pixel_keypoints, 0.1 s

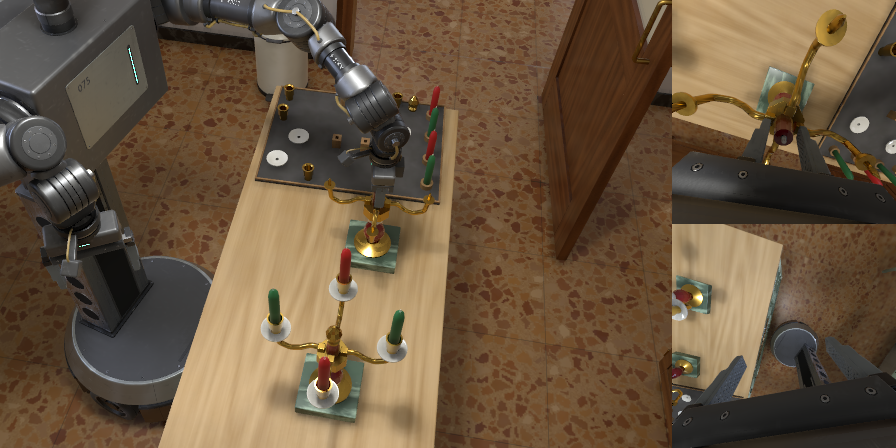R -399 79 1134, -4 61 79, -94 25 -23, 110. L 98 -67 1529, -4 61 79, 4 -79 61, 37. Base. Camera 2200, 4 -61 -79

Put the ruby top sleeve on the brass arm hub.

R245504500302554500224584500 L547401500542440502542471499 B500500500
